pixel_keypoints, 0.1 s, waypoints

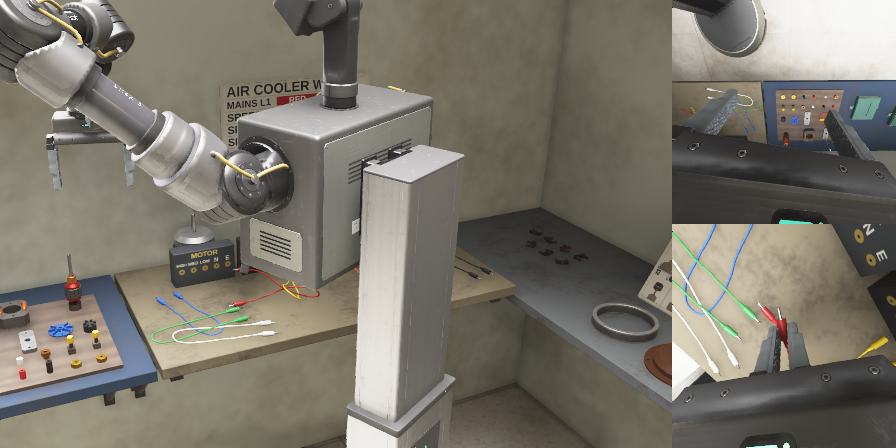R -233 110 1959, -24 90 37, -2 -39 92, 11. L -426 -77 1344, -2 92 39, -97 7 -22, 110. Base. Camera 969, 2 -92 -39

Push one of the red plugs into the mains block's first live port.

R423426488411494486413490483 L252334499220436499297430500 B500500500
